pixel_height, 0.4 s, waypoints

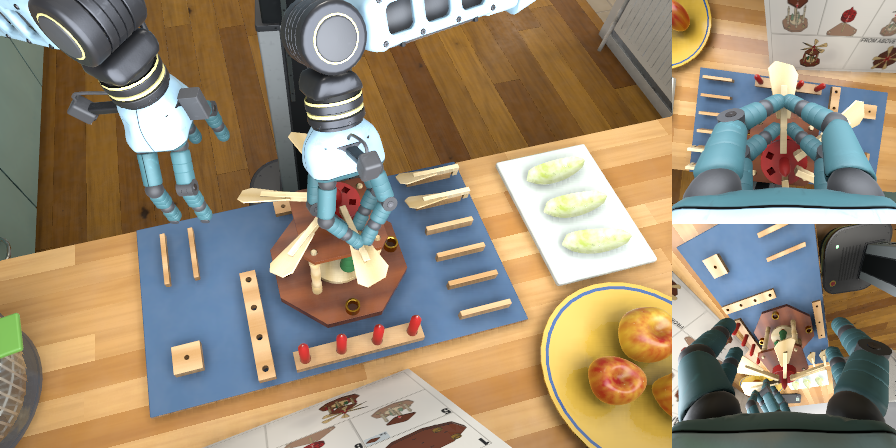R -165 495 366, 18 98 -1, 7 0 100, 99, tips 19 -58 131, 19 58 131, -19 58 131, -19 -58 131. L 20 524 302, 16 87 -47, -93 -3 -36, 0, tips 19 6 130, 19 -6 130, -19 -10 131, -19 9 131. Base. Camera 738, 0 86 51, 100 0 0

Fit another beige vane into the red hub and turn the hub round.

R197170243500500500499t500500500i500499500m500500500r500501500 L351229214500508501501t500495498i500509496m500512494r500487494
